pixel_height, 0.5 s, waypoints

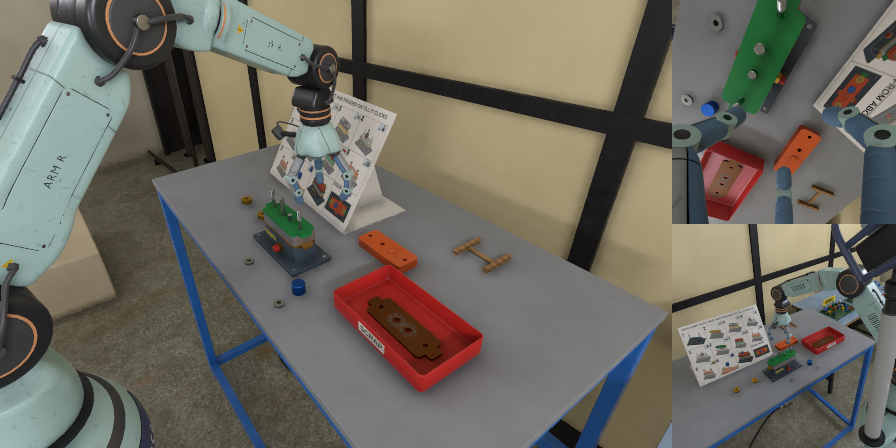R -49 416 796, 0 100 2, 82 -2 57, 87, tips 0 -52 147, 45 26 147, -45 26 146. Base. Camera 568, -2 53 85, 100 4 0

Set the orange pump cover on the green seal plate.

R391231053498499501501t500500500i501500500m500500500 B500500500
